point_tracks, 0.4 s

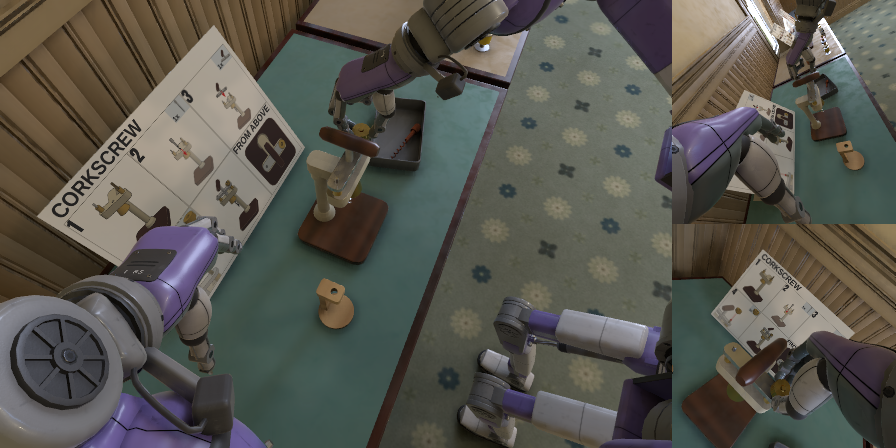R 40 -144 601, 3 47 88, -98 -15 12, 19, tips 15 30 124, 24 63 125, 6 64 125, -10 40 63. L -118 74 388, 3 47 88, -3 88 -47, 96, tips 15 12 123, 24 -105 124, 6 -106 125, -10 -40 66. Camera 702, -3 -47 -88
0: (363.5, 63.6, 0.495)
1: (373.5, 130.1, 0.599)
2: (348.6, 127.0, 0.604)
3: (0.015, 0.030, 0.124)
4: (0.024, 0.063, 0.125)
5: (0.006, 0.064, 0.125)
6: (-0.010, 0.040, 0.063)
10: (165.3, 248.0, 0.283)
11: (204.8, 359.6, 0.361)
12: (225.1, 244.8, 0.416)
13: (0.015, 0.012, 0.123)
14: (0.024, -0.105, 0.124)
15: (0.006, -0.106, 0.125)
16: (-0.010, -0.040, 0.066)

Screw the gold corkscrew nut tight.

0: (362.6, 63.6, 0.495)
1: (365.5, 133.2, 0.596)
2: (355.1, 124.3, 0.605)
3: (0.017, 0.049, 0.118)
4: (0.022, 0.054, 0.122)
5: (0.005, 0.054, 0.122)
6: (-0.010, 0.041, 0.058)
10: (165.1, 248.5, 0.282)
11: (204.6, 360.0, 0.361)
12: (225.0, 245.1, 0.415)
13: (0.015, 0.013, 0.123)
14: (0.024, -0.106, 0.125)
